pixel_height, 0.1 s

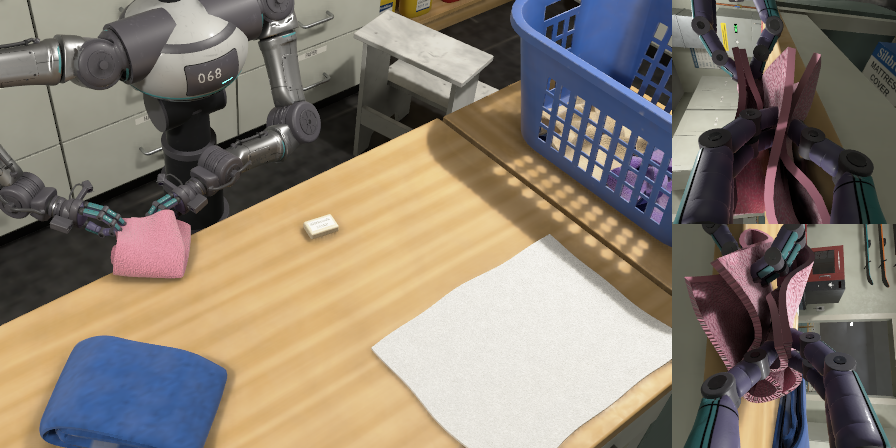R -312 1029 996, 96 14 -26, 13 -99 -4, 2, tips 0 -8 98, 8 4 99, -8 5 98. L -260 1054 1025, -61 15 -78, 9 99 12, 2, tips 0 7 94, 8 -6 96, -8 -7 95. Camera 1076, 4 71 70, 100 -5 0

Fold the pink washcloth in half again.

R121221061500500500498t500522487i500482490m500484492 L153222039500500500498t500487493i500510496m500509496
